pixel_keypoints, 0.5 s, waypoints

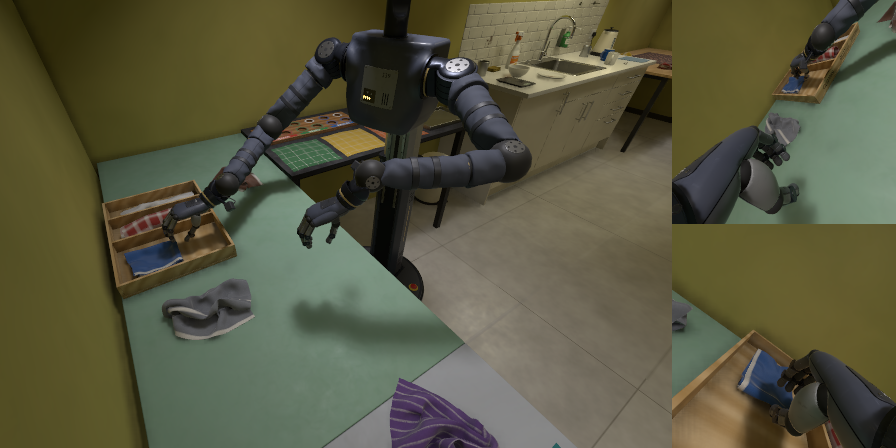R -487 43 1026, -38 85 36, -75 -6 -66, 27, tips 15 26 124, 21 67 125, 4 68 125, -12 68 121, -27 70 109. L -43 38 850, -9 81 58, 99 4 10, 34, tips 15 -22 124, 21 -71 125, 4 -71 125, -13 -72 122, -28 -73 109. Base. Camera 732, 2 -79 -61

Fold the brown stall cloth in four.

R350458482352509488336509489t500500500i500500500m500500500l499500501 L485461500492521499474520500t500500500i500500500m500500500r500500500l500500500 B500500500
